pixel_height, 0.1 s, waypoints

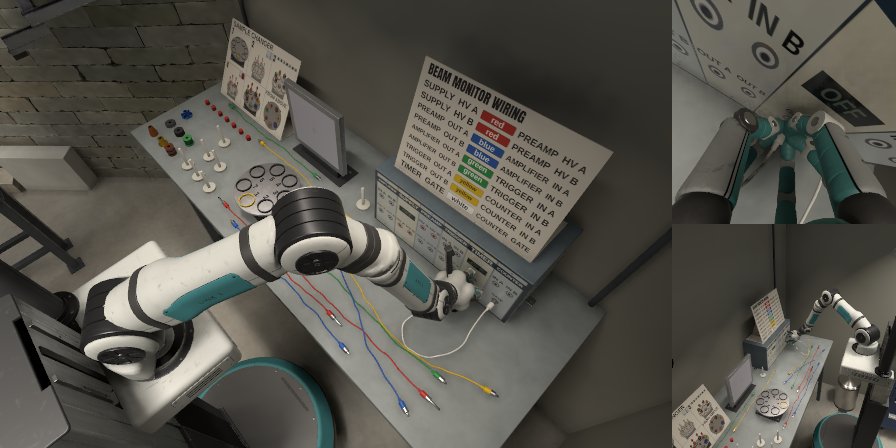R 272 981 465, 52 70 49, 49 23 -84, 9, tips 0 -12 143, 9 -3 142, 5 8 142, -5 15 145, -12 -8 144. Base. Camera 1064, -6 82 56, 100 7 0

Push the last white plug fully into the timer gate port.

R463284082517501481523t500485503i517495504m510513504r491507502l488499502
